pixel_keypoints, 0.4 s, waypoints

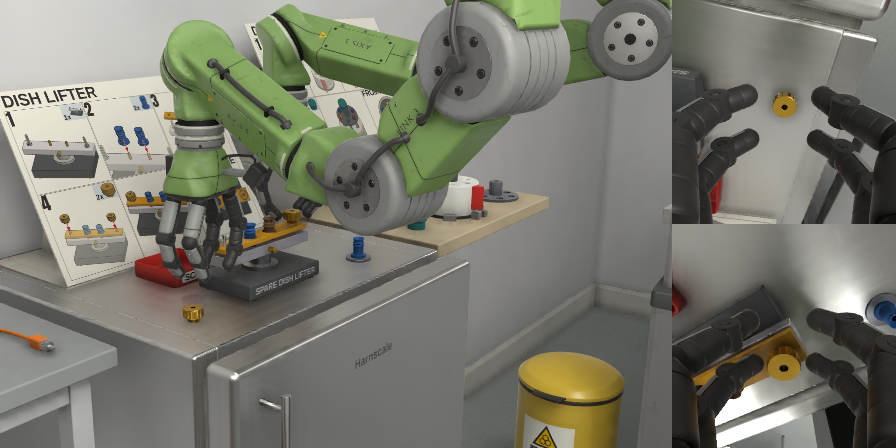R -73 -25 1325, -1 96 27, 91 -10 40, 32, tips 18 -24 147, 18 24 146, -18 24 146, -18 -24 146. L -166 50 1102, -1 96 27, -46 23 -85, 37, tips 18 26 146, 18 -26 146, -18 -27 146, -18 26 147. Base. Camera 422, 1 -96 -27

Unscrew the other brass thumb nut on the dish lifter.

R461358500445472517477479482t500500500i500500500m500500500r500499500 L365418500354568498382548502t500500500i500500500m500500500r500501500 B500500500
